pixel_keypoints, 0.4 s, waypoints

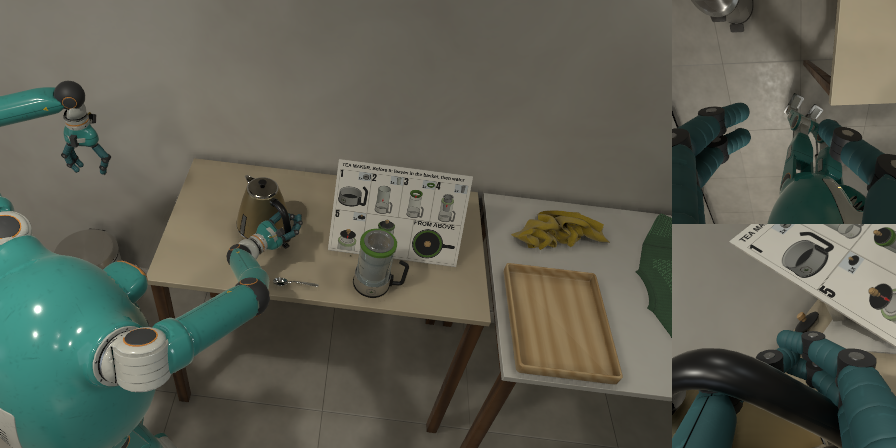R -125 -21 1855, 66 -49 56, 52 84 13, 0, tips 0 4 141, 12 3 144, -12 6 144. L -684 -158 1659, -7 70 71, 98 18 -8, 55, tips 0 37 146, 12 -36 147, -12 -35 146. Base. Camera 1469, 7 -69 -72

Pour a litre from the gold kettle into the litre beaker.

R431519500457486500461494500t500518488i500484491m500484492 L245362499266418500243411499t500500500i500500500m500500500 B500500500
